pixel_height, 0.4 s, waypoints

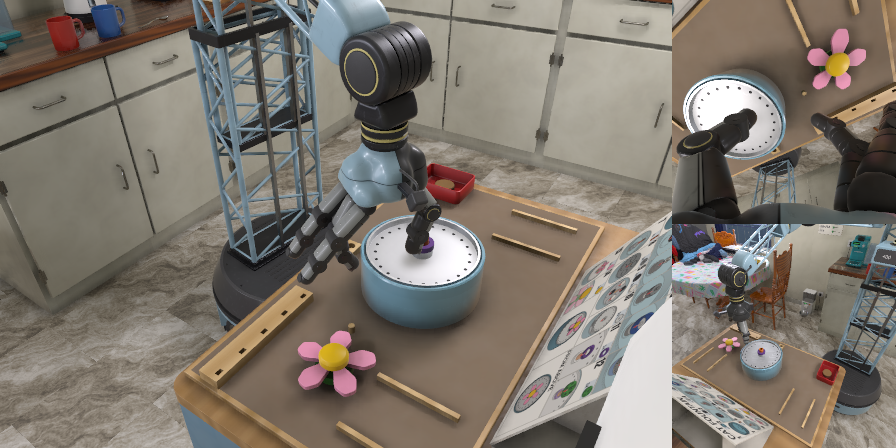R 48 500 640, 0 100 0, -94 0 -33, 74, tips 0 -50 176, 30 125 157, 0 48 178, -30 125 157. Camera 666, -2 58 82, 100 4 0

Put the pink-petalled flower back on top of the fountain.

R357279150500515500510t500495500i500500500m500505500r500500501
